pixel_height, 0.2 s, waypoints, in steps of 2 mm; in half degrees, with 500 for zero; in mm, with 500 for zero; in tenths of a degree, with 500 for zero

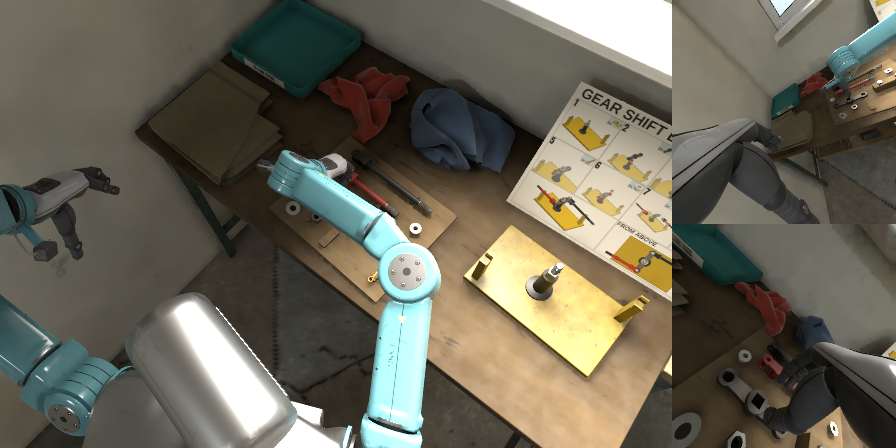R -61 931 559, 0 100 -1, 67 1 74, 38, tips 15 21 124, 21 73 125, 4 75 125. L -422 669 358, 0 100 0, -25 0 -97, 96, tips 15 12 123, 21 -106 124, 4 -106 125. Base. Camera 1830, -5 89 45, 100 5 0

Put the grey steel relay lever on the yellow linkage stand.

R329187442501504500506t499496501i500503501m500502500 L093219581 B500500500
